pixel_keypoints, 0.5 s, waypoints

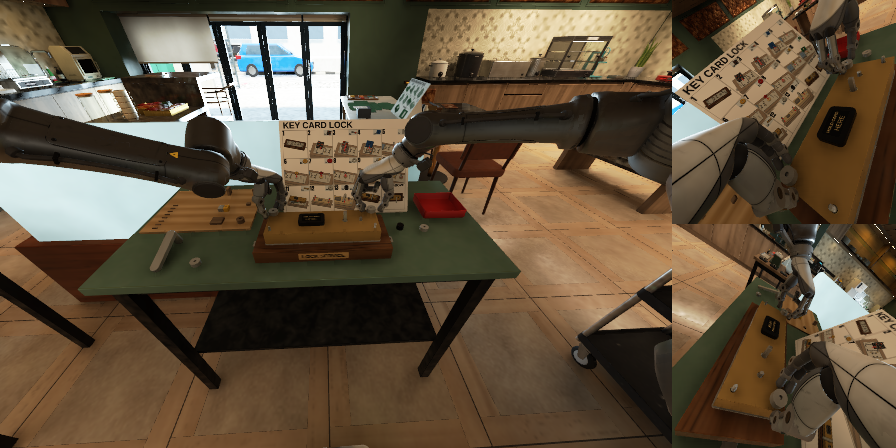R 100 -49 627, 2 79 61, -97 -15 21, 32, tips 15 27 134, 26 76 136, 7 75 135, -11 44 71. L -174 -40 614, -2 79 61, -48 53 -70, 33, tips 14 -26 134, 26 -75 136, 7 -75 136, -11 -44 71. Base. Camera 444, 0 -79 -62

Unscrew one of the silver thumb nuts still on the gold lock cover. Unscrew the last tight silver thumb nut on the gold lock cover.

R539412496539478482528468510t500499501i500499499m499500500r500500500 L427414499424479519447473484t500501500i500500500m500501500r500500500 B500500500
